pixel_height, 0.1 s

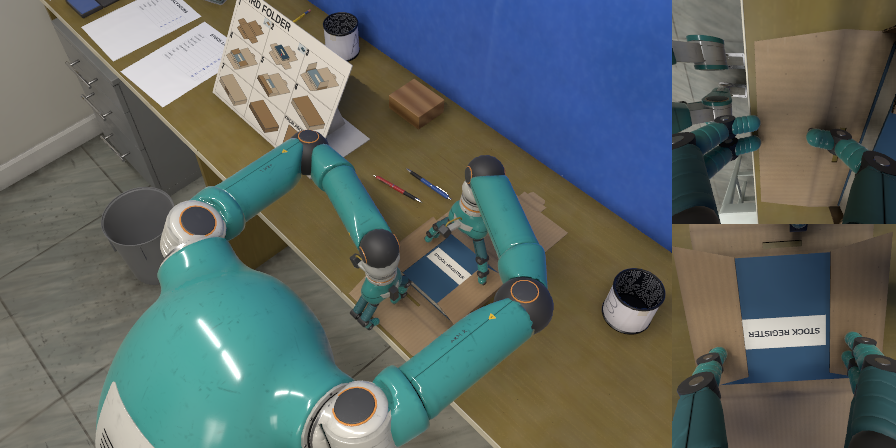R 173 1261 845, -17 98 -12, -64 -1 77, 126, tips 0 -74 146, 12 74 146, -12 74 147. L 13 1301 741, 2 100 2, 77 -3 64, 45, tips 0 31 129, 12 -31 131, -12 -31 131. Base. Camera 1302, -5 80 60, 100 7 0

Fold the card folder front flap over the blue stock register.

R456256039501500501500t500503501i500500500m500499500 L383309003500500500499t500500500i500501499m500502500
